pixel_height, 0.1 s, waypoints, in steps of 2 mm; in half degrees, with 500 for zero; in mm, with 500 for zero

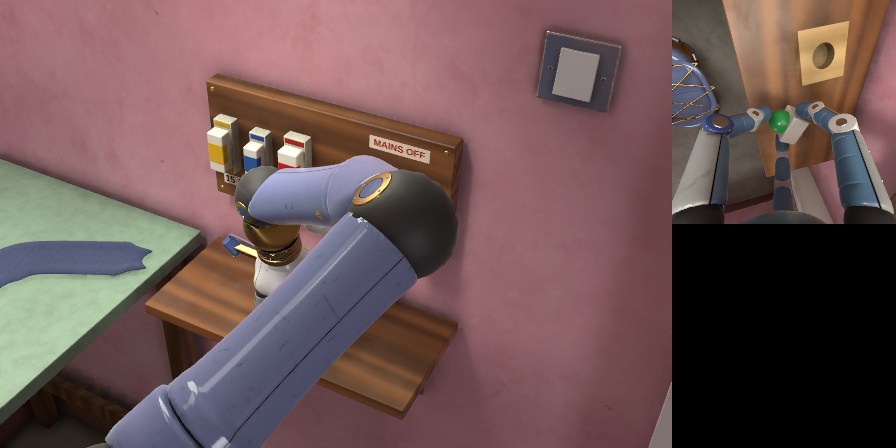R -56 816 870, 13 97 19, 87 -20 44, 35, tips 0 -25 147, 24 10 149, -24 11 150. Camera 1672, 0 60 80, 100 0 0

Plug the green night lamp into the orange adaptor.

R297315430499499500486t500502500i487497496m512496497
